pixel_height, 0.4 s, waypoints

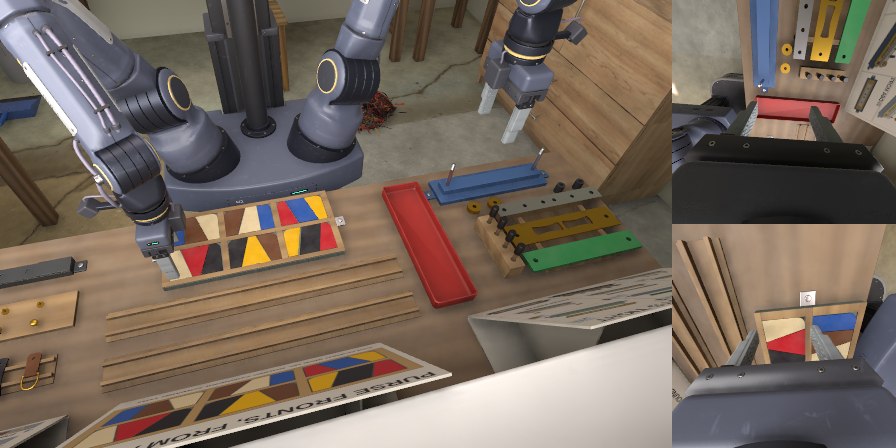R -288 636 446, 0 100 0, -25 0 97, 75. L 292 442 603, 0 100 0, 26 0 -97, 75. Camera 674, 2 77 64, 100 -2 0

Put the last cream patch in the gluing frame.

R150238093500500500534 L496120232500500500500
